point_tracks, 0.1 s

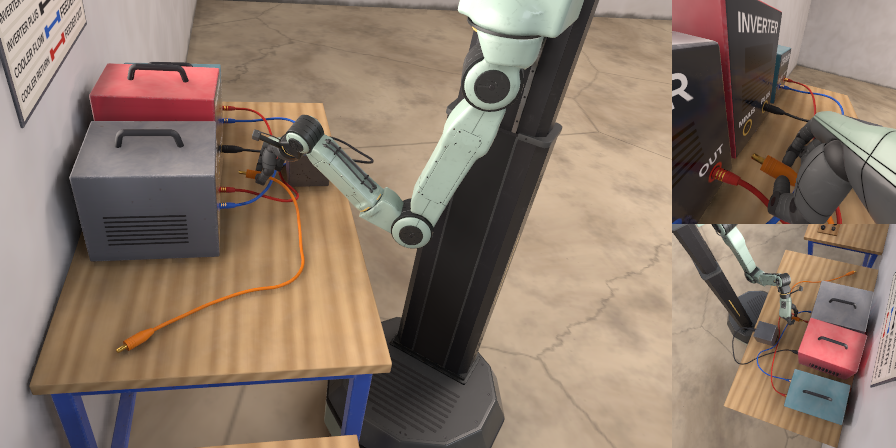R -208 -125 1500, -48 72 51, -8 -61 79, 7, tips 23 37 129, 24 72 131, 8 54 76, -14 52 67. Base. Camera 1725, 8 -79 -61
0: (276.3, 140.8, 1.438)
1: (257.3, 179.0, 1.489)
2: (257.6, 173.5, 1.510)
3: (0.023, 0.037, 0.129)
4: (0.024, 0.072, 0.131)
5: (0.008, 0.054, 0.076)
6: (-0.014, 0.052, 0.067)
base: (0.000, 0.000, 0.000)

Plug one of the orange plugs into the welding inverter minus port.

0: (275.8, 139.0, 1.446)
1: (256.9, 176.2, 1.500)
2: (257.1, 172.2, 1.515)
3: (0.022, 0.047, 0.124)
4: (0.026, 0.061, 0.125)
6: (-0.013, 0.052, 0.067)
